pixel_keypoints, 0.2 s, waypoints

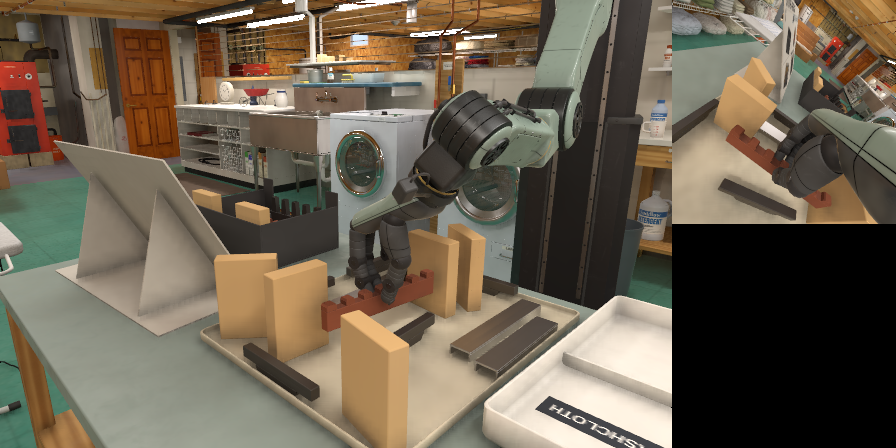R 64 93 703, 2 96 28, -64 -20 74, 8, tips 20 42 148, 30 70 150, 8 69 150, -14 51 68. Base. Camera 370, -2 -96 -28

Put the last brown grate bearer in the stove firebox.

R537393498539520506528516492t503530487i498485494m499485493r500499501 B501500500
